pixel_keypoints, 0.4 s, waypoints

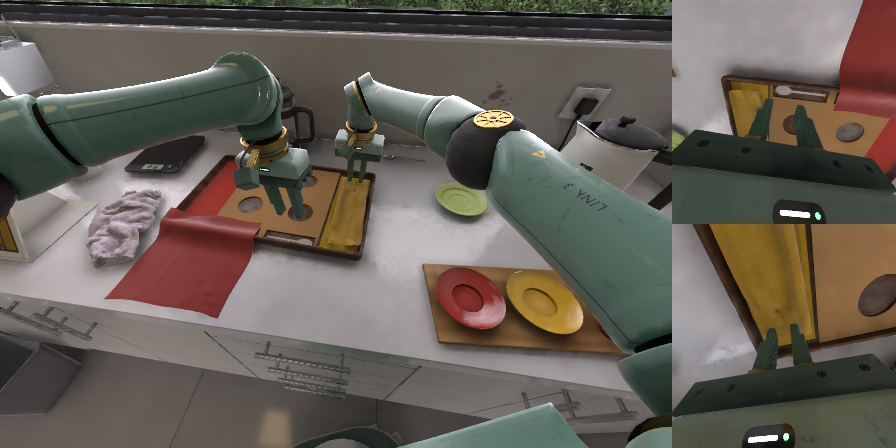R 54 -129 667, -2 62 78, -98 -18 11, 19. L -89 -28 470, 12 69 71, -93 -18 33, 31. Base. Head -12 48. Camera 456, 0 -67 -74

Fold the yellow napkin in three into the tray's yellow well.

R520378524525437519511435521 L421391479431472483450481483 B500500500 E501500
